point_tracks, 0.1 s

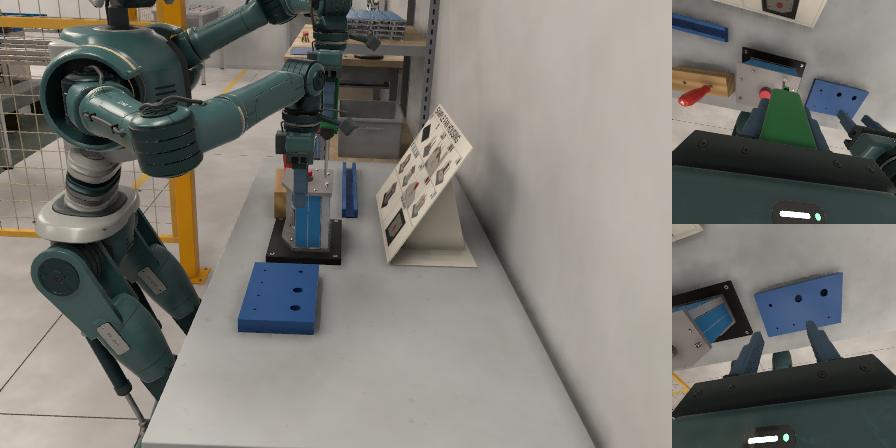R -64 -54 1127, -4 92 38, -1 38 -92, 60. L -15 -232 1260, -4 92 39, -2 39 -92, 42. Base. Camera 1390, 4 -92 -39
0: (301.0, 128.2, 1.081)
1: (301.3, 185.9, 1.164)
2: (298.4, 200.9, 1.090)
10: (329.6, 47.4, 1.213)
11: (327.1, 111.8, 1.231)
12: (328.0, 105.2, 1.288)
base: (0.000, 0.000, 0.000)

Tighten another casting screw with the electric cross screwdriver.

0: (300.8, 128.2, 1.081)
1: (301.2, 185.9, 1.164)
2: (298.3, 200.9, 1.090)
10: (330.7, 50.2, 1.214)
11: (328.4, 114.0, 1.237)
12: (329.1, 108.3, 1.284)
